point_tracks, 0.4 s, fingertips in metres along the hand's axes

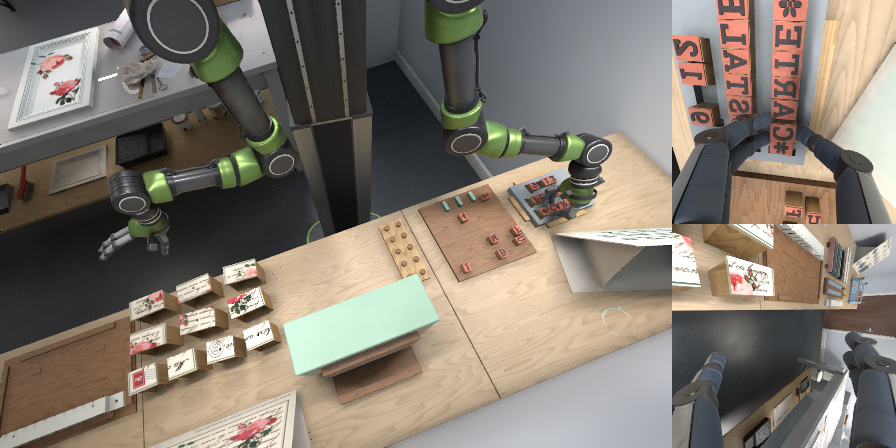R -552 77 828, -61 64 47, -64 -5 -77, 126, tips 0 -75 146, 12 74 147, -12 74 147. L 704 -52 966, 9 36 93, 31 88 -37, 23, tips 0 20 145, 12 -21 146, -12 -20 146. Base. Camera 1799, -10 -45 -89
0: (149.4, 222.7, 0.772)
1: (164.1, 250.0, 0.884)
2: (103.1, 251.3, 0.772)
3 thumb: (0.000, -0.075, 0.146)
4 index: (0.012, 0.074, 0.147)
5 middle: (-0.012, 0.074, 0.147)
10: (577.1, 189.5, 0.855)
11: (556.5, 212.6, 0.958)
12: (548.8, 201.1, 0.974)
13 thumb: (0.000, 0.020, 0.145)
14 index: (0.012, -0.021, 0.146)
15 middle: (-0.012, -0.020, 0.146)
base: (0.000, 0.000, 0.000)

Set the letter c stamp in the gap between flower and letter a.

0: (149.3, 222.8, 0.772)
1: (164.1, 250.1, 0.884)
2: (103.1, 251.4, 0.772)
10: (575.7, 187.6, 0.861)
11: (555.3, 210.0, 0.964)
12: (550.1, 202.7, 0.976)
13 thumb: (0.000, 0.015, 0.144)
14 index: (0.012, -0.016, 0.144)
15 middle: (-0.012, -0.015, 0.145)
